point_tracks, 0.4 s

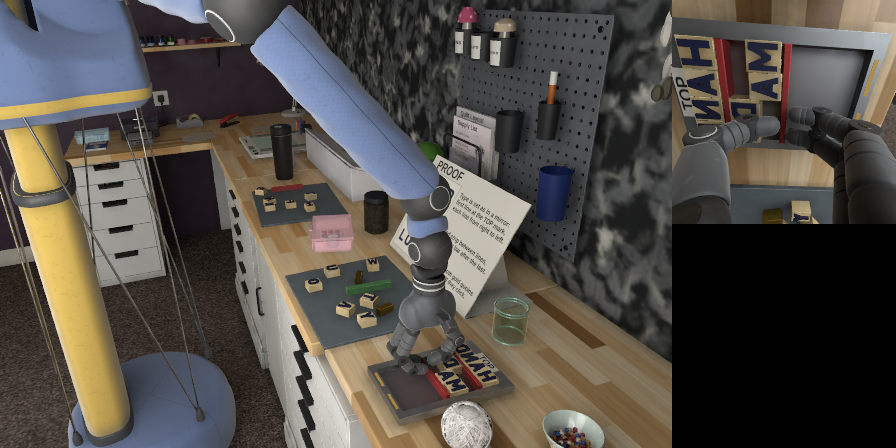R 178 281 1043, 4 91 41, -95 17 -28, 8, tips 0 -17 159, 15 14 160, -15 14 161. Base. Camera 1460, -4 -91 -41
0: (426.5, 313.8, 0.994)
1: (430.9, 362.7, 1.047)
2: (418.1, 366.1, 1.039)
3: (0.000, -0.017, 0.159)
4: (0.015, 0.014, 0.160)
5: (-0.015, 0.014, 0.161)
base: (0.000, 0.000, 0.000)

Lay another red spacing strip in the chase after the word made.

0: (423.2, 311.5, 0.979)
1: (441.9, 354.9, 1.038)
2: (420.4, 364.1, 1.029)
3: (0.000, -0.029, 0.159)
4: (0.015, 0.027, 0.160)
5: (-0.015, 0.027, 0.160)
